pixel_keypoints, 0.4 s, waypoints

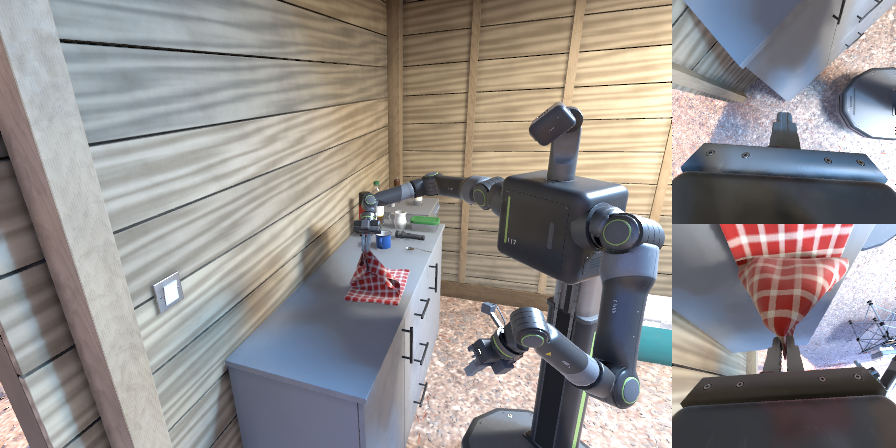R 122 103 1570, -11 94 -33, 94 -1 -34, 7. L 332 360 930, -36 68 63, 91 11 40, 0. Camera 830, -6 -94 -34

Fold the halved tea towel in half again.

R534507518527547519535547516 L664682500636716500630717500
